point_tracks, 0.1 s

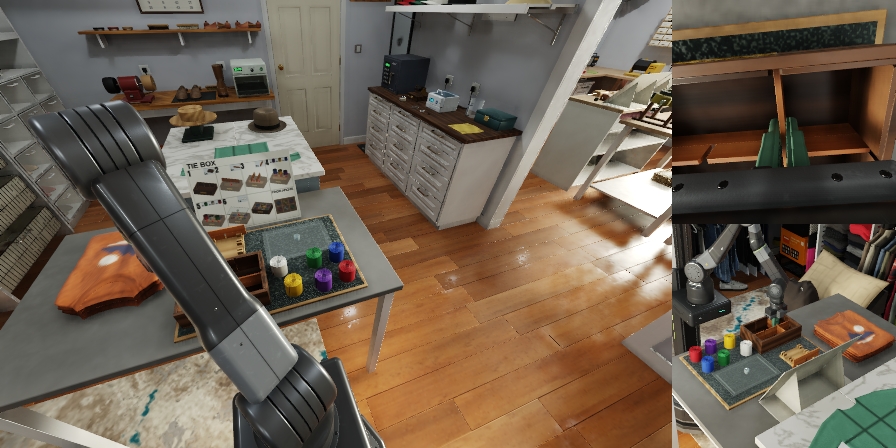R -387 214 793, 0 76 64, -95 21 -25, 5. Base. Camera 728, 0 -76 -64
0: (197.1, 266.7, 0.715)
1: (214.7, 290.8, 0.796)
2: (206.3, 293.0, 0.790)
base: (0.000, 0.000, 0.000)

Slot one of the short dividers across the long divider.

0: (197.4, 267.7, 0.718)
1: (218.0, 291.0, 0.800)
2: (203.8, 294.6, 0.790)
